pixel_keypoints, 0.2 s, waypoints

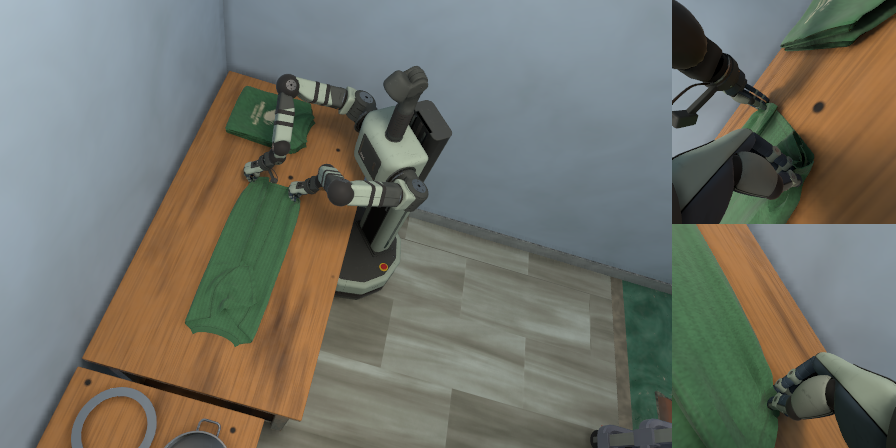R -352 -186 1959, -16 45 88, -99 -10 -13, 0, tips 12 33 105, 18 44 106, 3 43 107, -11 39 102. L -166 -119 1958, -16 47 87, 96 28 2, 0, tips 13 -31 105, 18 -41 105, 3 -41 105, -11 -39 103. Base. Camera 1693, 16 -46 -87

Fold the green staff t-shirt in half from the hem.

R416408499418432500413431500t508543471i497472484m502483490r500501500 L462433499462457500457455500t507457472i496524486m502514492r500500500 B500500500
